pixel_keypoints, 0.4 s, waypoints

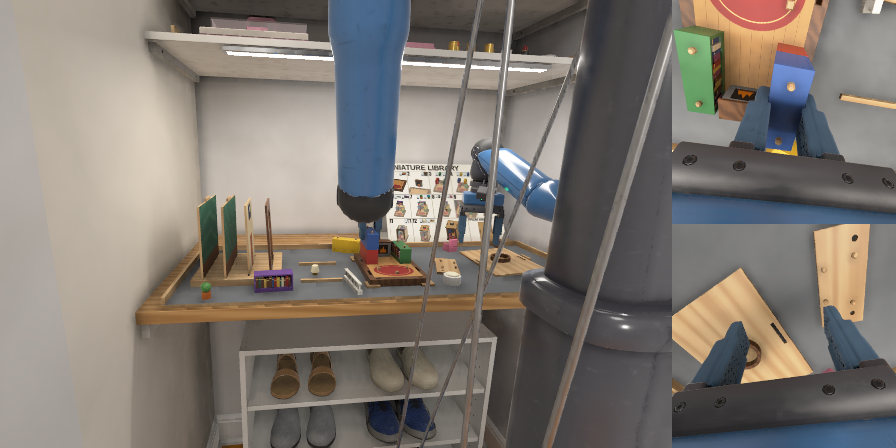R 376 39 934, -2 98 21, -97 -7 22, 75. L 89 28 940, -2 98 21, -99 1 -14, 29. Base. Camera 328, 2 -98 -22

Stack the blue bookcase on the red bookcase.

R645453500659523500621519500 L534447500521514499543514501 B501500500
